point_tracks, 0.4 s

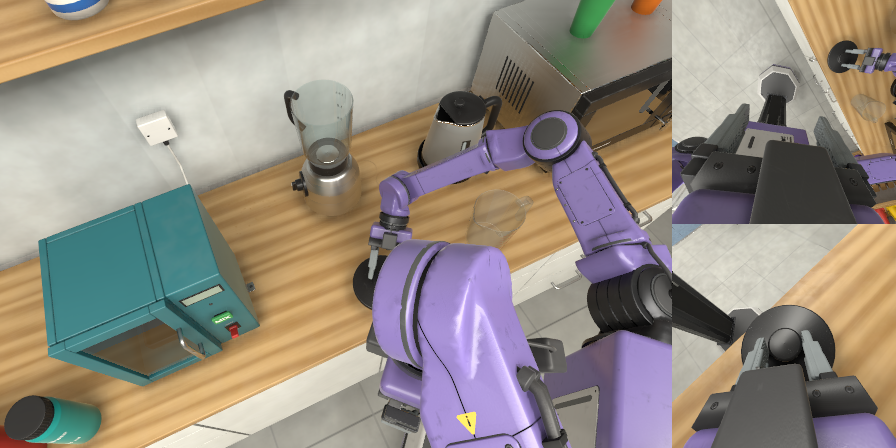R 115 124 997, -14 96 24, -97 -18 16, 49. L 79 153 437, 5 49 87, 35 -82 44, 94. Camera 1008, -5 -49 -87
0: (391.4, 226.6, 0.968)
1: (397.0, 277.1, 0.991)
2: (368.6, 271.3, 1.002)
10: (425.0, 339.5, 0.333)
11: (423.6, 317.5, 0.462)
12: (394.1, 423.2, 0.412)

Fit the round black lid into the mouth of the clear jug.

0: (398.8, 198.2, 0.888)
1: (392.7, 253.5, 0.912)
2: (368.2, 243.2, 0.928)
10: (426.1, 340.2, 0.332)
11: (424.3, 317.8, 0.462)
12: (394.8, 423.7, 0.411)
